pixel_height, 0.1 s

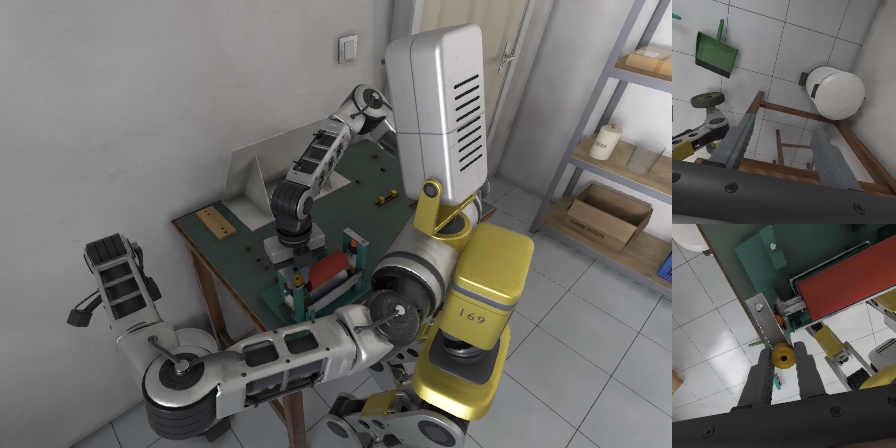R -70 623 547, 0 100 0, 87 0 50, 22. L -361 663 446, -1 100 0, -68 -1 74, 60. Base. Camera 805, 1 65 76, 100 -2 0

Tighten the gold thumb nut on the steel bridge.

R296278182501553500494 L147329141 B500500500
